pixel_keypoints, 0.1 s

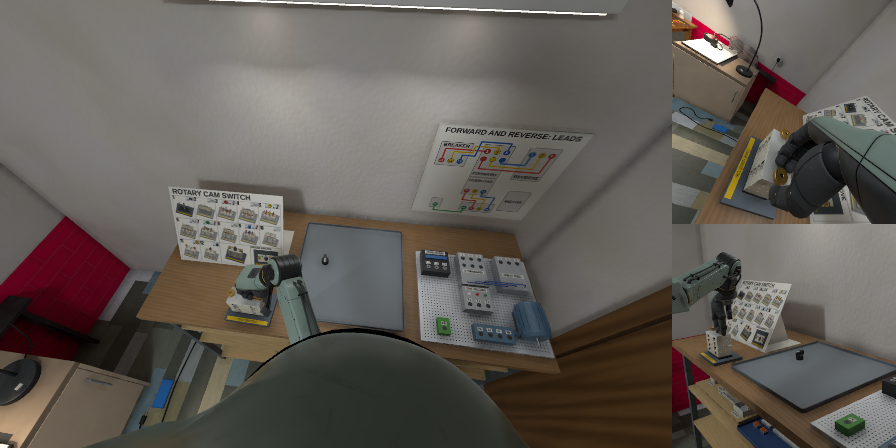R -250 231 882, 0 60 80, -93 -28 22, 30, tips 20 32 148, 30 81 150, 8 81 150, -13 49 80. Base. Camera 952, 0 -61 -79

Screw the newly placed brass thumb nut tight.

R413580502431609503413603500t499501500i500500500m500500500r500500500
